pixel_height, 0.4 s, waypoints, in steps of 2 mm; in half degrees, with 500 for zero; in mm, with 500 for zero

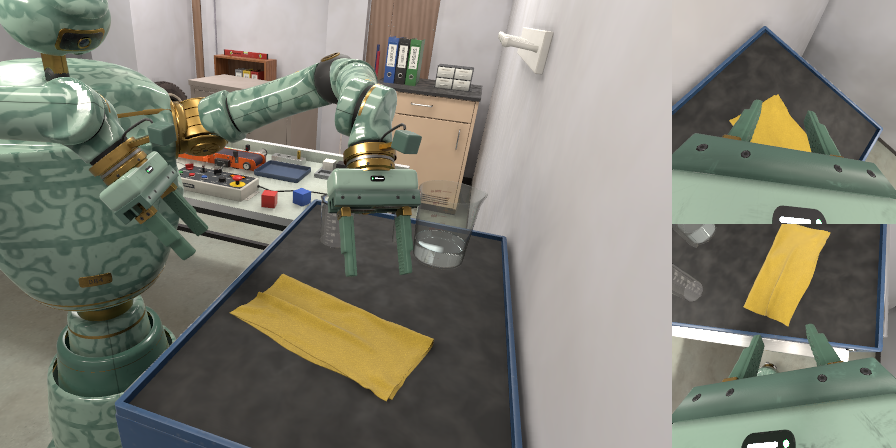R -183 306 547, 62 78 1, 2 0 -100, 60. L 74 284 467, 12 78 -61, -98 -1 -20, 60. Camera 1400, 3 44 90, 100 -7 0

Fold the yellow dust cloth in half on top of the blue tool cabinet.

done
